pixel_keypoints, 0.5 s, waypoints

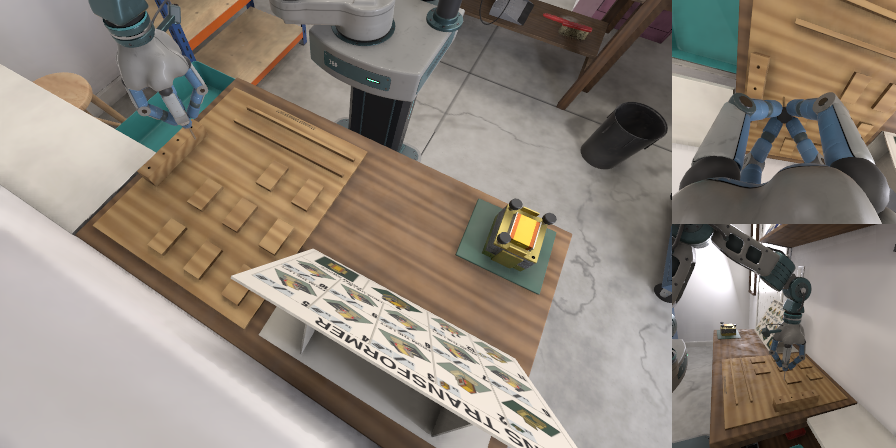R -299 -213 616, -1 43 90, 49 79 -37, 15, tips 0 -17 156, 18 0 157, 0 17 157, -16 0 157. Base. Camera 617, 1 -42 -91

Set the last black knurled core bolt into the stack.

R388281441403359445413365460t500514492i478500487m500477487r523500486 B500500500
